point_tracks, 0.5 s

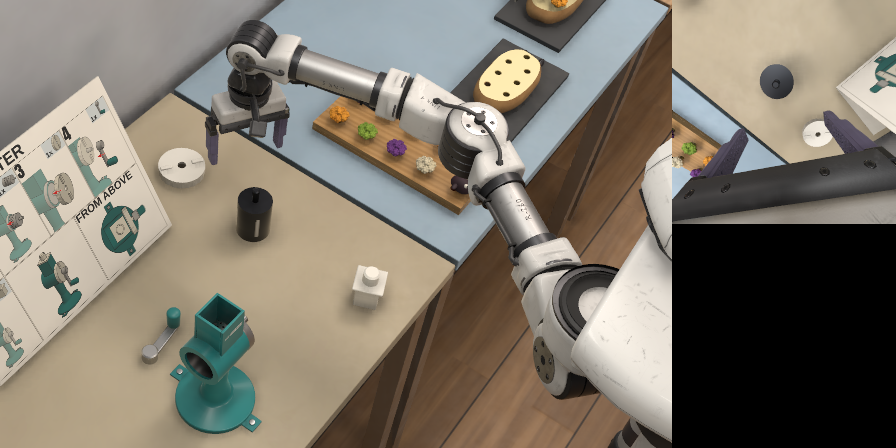R -150 -127 1866, -11 62 77, -90 26 -34, 106. Base. Camera 1532, 11 -63 -77
0: (248.3, 95.3, 1.773)
1: (279.4, 137.6, 1.887)
2: (209.3, 155.7, 1.845)
base: (0.000, 0.000, 0.000)

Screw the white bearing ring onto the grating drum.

0: (245.1, 92.3, 1.778)
1: (275.1, 133.1, 1.895)
2: (207.5, 155.1, 1.847)
